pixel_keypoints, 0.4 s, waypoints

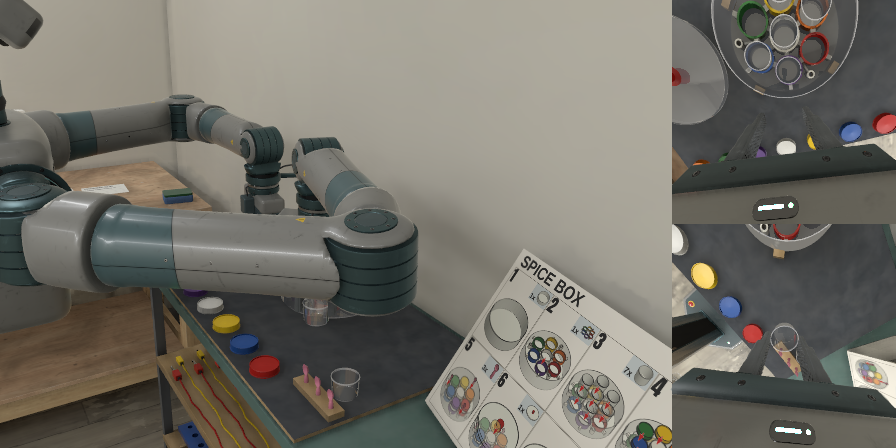R -35 141 1085, -3 94 35, 98 10 -18, 47. L -148 87 1323, -1 93 36, 40 33 -85, 68. Base. Camera 646, 2 -94 -35

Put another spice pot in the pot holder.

R487487607471572601500576606 L379509487386603486376576487 B500500500
